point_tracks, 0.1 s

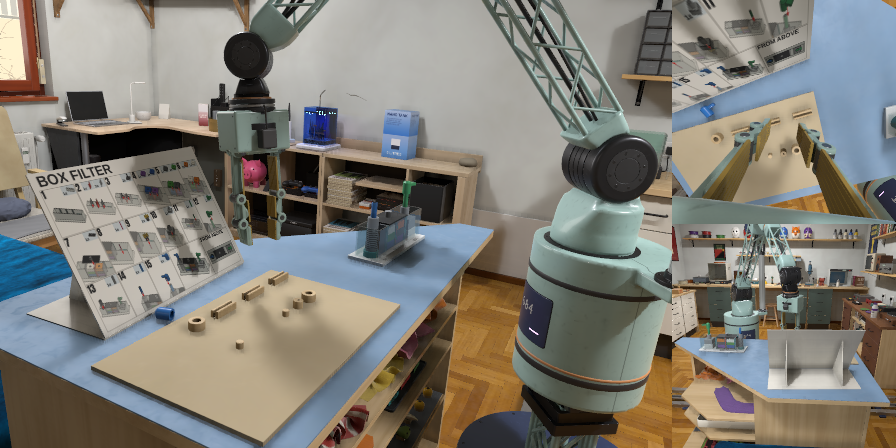R -156 12 1067, 3 97 23, 79 -16 59, 53. Base. Camera 465, 6 -96 -29
0: (255.4, 170.5, 1.040)
1: (243.1, 231.8, 1.046)
2: (274.2, 225.9, 1.089)
base: (0.000, 0.000, 0.000)

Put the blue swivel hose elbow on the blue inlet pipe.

0: (233.7, 178.6, 1.014)
1: (223.2, 241.9, 1.014)
2: (252.6, 234.6, 1.066)
